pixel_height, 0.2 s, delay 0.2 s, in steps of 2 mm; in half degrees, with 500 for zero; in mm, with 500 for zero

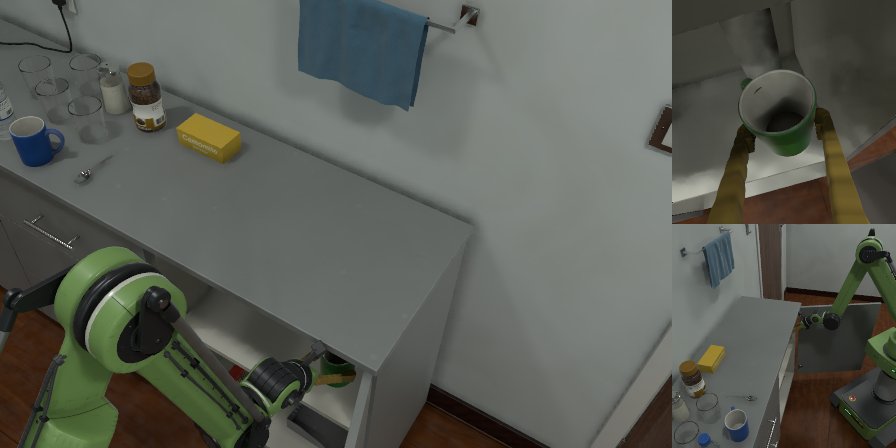R 34 1266 793, 45 67 59, 80 0 -61, 74. Camera 1893, 2 72 69, 100 -3 0

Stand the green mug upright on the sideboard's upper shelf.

R353360275500500500490
